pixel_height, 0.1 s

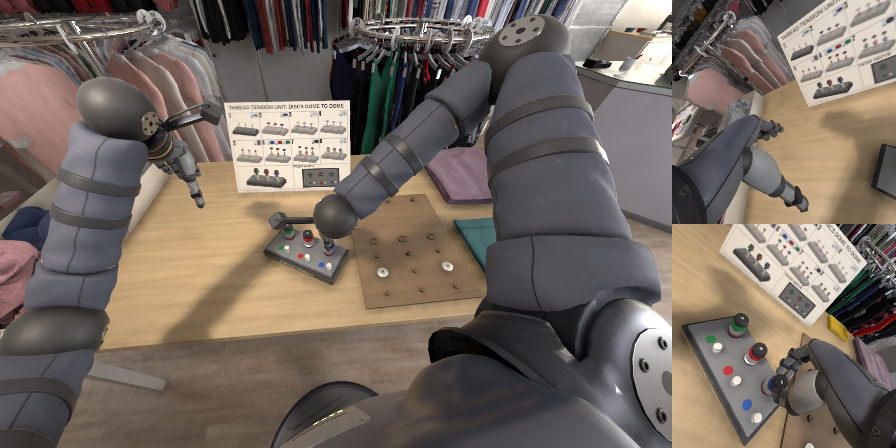R -19 457 358, 0 100 0, -4 0 100, 18, tips 16 31 123, 23 63 124, 6 64 125, -10 40 59, -21 40 53. L -305 308 391, 0 100 0, 47 0 -88, 96, tips 15 12 123, 21 -106 124, 4 -106 125, -13 -107 122, -28 -104 102. Base. Camera 545, 0 74 67, 100 0 0

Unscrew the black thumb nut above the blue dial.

R328239090500476500485t501514496i499495499m500494498r500501499l500500500 L196185237 B500500500
